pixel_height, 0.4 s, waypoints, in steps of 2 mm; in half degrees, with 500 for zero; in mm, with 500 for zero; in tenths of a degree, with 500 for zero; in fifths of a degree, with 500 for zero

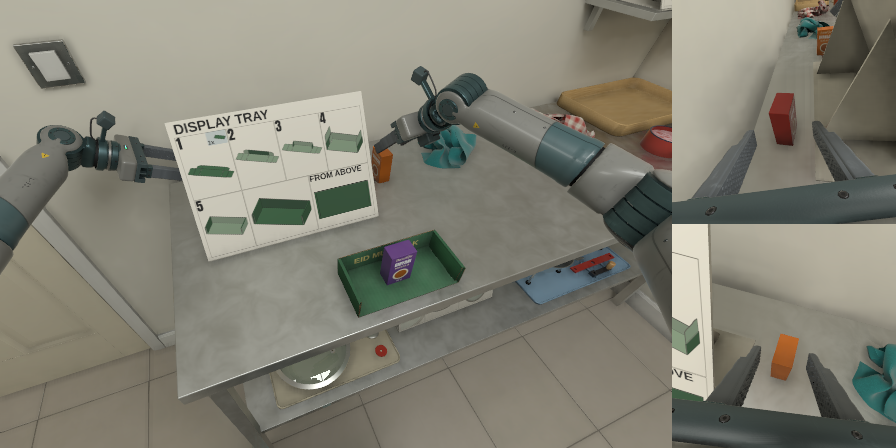R 141 459 727, -33 73 60, 87 0 49, 64. L -353 492 673, 74 50 46, 53 -1 -85, 78. Base. Head 0 46. Camera 1451, 0 72 69, 100 0 0

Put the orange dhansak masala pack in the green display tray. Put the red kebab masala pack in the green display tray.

R382158465500504500500 L229167462500502500492 B500500500
